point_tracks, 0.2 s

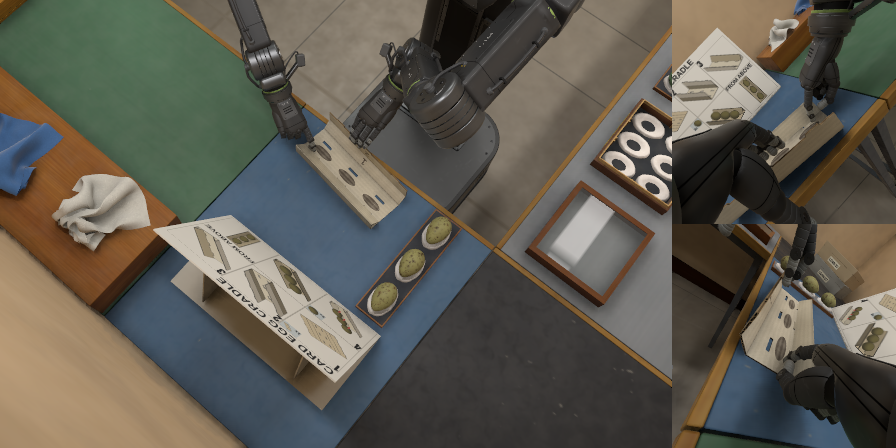R -88 -210 1555, 0 32 95, 49 82 -28, 0, tips 28 66 79, 24 93 101, 5 34 54, -8 32 49, -18 31 46. L 73 -215 1487, -4 33 94, 75 -61 25, 80, tips 12 7 104, 18 -86 105, 3 -85 105, -11 -86 102, -23 -85 87. Base. Camera 1419, 1 -31 -95
0: (293.2, 106.0, 1.442)
1: (294.4, 128.1, 1.558)
2: (298.6, 134.9, 1.552)
3: (0.028, 0.066, 0.079)
4: (0.024, 0.093, 0.101)
5: (0.005, 0.034, 0.054)
6: (-0.008, 0.032, 0.049)
7: (-0.018, 0.031, 0.046)
10: (373.4, 96.7, 1.374)
11: (385.0, 111.6, 1.499)
12: (351.3, 137.8, 1.474)
13: (0.012, 0.007, 0.104)
14: (0.018, -0.086, 0.105)
15: (0.003, -0.085, 0.105)
16: (-0.011, -0.086, 0.102)
17: (-0.023, -0.085, 0.087)
base: (0.000, 0.000, 0.000)

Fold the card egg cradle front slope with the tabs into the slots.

0: (293.9, 107.8, 1.447)
1: (294.7, 129.2, 1.564)
2: (298.9, 136.1, 1.558)
4: (0.024, 0.091, 0.102)
5: (0.005, 0.033, 0.054)
7: (-0.018, 0.032, 0.045)
10: (374.5, 96.5, 1.375)
11: (385.8, 112.3, 1.500)
12: (352.3, 138.2, 1.474)
13: (0.013, 0.007, 0.104)
14: (0.018, -0.085, 0.106)
